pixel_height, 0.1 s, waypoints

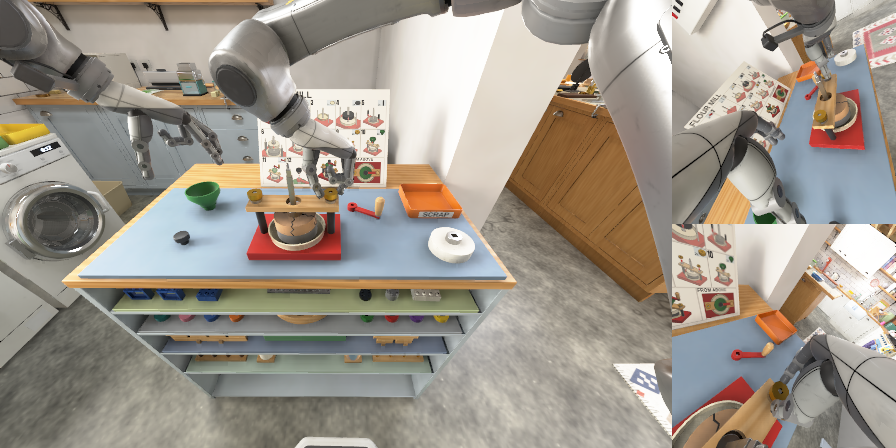R -12 234 395, -1 100 1, 96 0 29, 13, tips 15 31 134, 16 73 136, 7 47 80, -11 44 71. L -298 191 414, 0 100 1, -77 1 -63, 104, tips 9 10 133, 25 -112 135, 7 -113 135, -11 -43 71. Camera 383, 0 63 77, 100 0 0

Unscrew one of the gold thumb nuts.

R329189150500500500487t501511498i501487497m500500496r500500497 L183165192500500500499t500500500m500500500r499500500
